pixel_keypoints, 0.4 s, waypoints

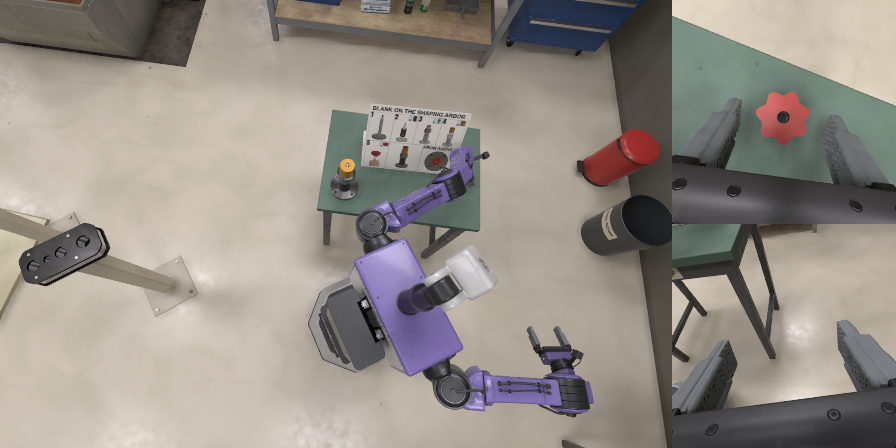R 790 405 1301, -1 -71 71, 100 1 3, 94. L 605 -219 1553, 48 23 84, 7 95 -30, 77. Base. Camera 1448, 3 -30 -95

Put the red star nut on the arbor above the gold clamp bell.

R720704500 L627416522632445520629417520 B500500500
